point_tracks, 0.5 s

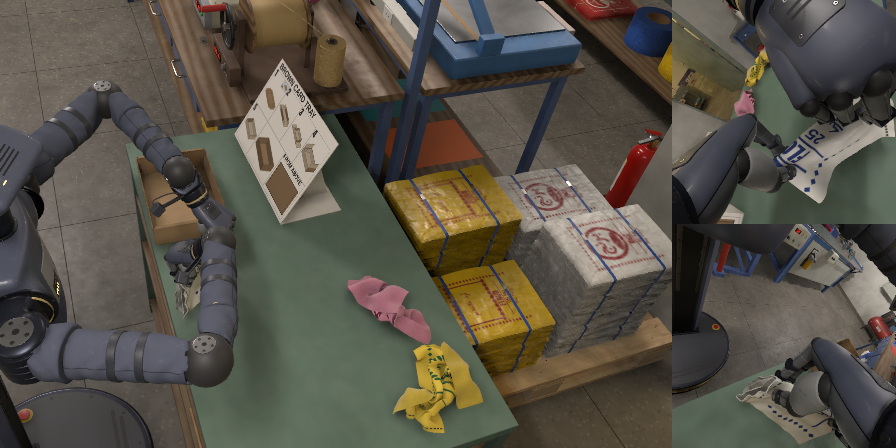R -360 132 1624, -8 66 75, -85 -43 29, 0, tips 14 33 125, 25 48 125, 7 49 126, -10 43 56, -22 42 51. L -296 59 1705, -6 64 77, -85 -44 30, 0, tips 15 -34 125, 22 -48 125, 8 -49 127, -10 -43 56, -22 -42 51. Base. Camera 2270, 11 -69 -72
0: (177.7, 247.0, 1.534)
1: (185.7, 281.0, 1.621)
2: (179.0, 277.1, 1.627)
3: (0.014, 0.033, 0.125)
4: (0.025, 0.048, 0.125)
5: (0.007, 0.049, 0.126)
6: (-0.010, 0.043, 0.056)
7: (-0.022, 0.042, 0.051)
10: (212.1, 215.3, 1.613)
11: (212.5, 244.8, 1.708)
12: (219.0, 248.5, 1.702)
13: (0.015, -0.034, 0.125)
14: (0.022, -0.048, 0.125)
15: (0.008, -0.049, 0.127)
16: (-0.010, -0.043, 0.056)
17: (-0.022, -0.042, 0.051)
base: (0.000, 0.000, 0.000)

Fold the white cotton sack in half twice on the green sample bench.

0: (186.8, 257.6, 1.542)
1: (194.2, 290.9, 1.629)
2: (187.5, 287.0, 1.634)
3: (0.017, 0.060, 0.115)
4: (0.021, 0.038, 0.120)
5: (0.005, 0.036, 0.119)
6: (-0.011, 0.043, 0.056)
7: (-0.021, 0.041, 0.052)
10: (220.6, 225.8, 1.620)
11: (220.5, 254.7, 1.715)
12: (226.9, 258.3, 1.709)
13: (0.017, -0.060, 0.114)
14: (0.020, -0.038, 0.120)
15: (0.004, -0.036, 0.119)
16: (-0.011, -0.042, 0.056)
